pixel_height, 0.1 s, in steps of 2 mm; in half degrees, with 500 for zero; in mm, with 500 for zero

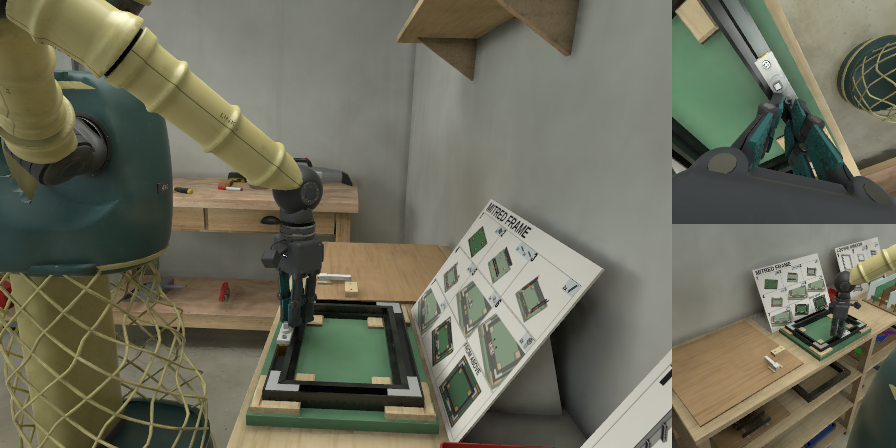R -63 362 739, 0 100 0, -64 0 77, 14. Camera 1294, 1 25 97, 100 -3 0

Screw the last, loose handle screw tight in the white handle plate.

R296312465500499499509
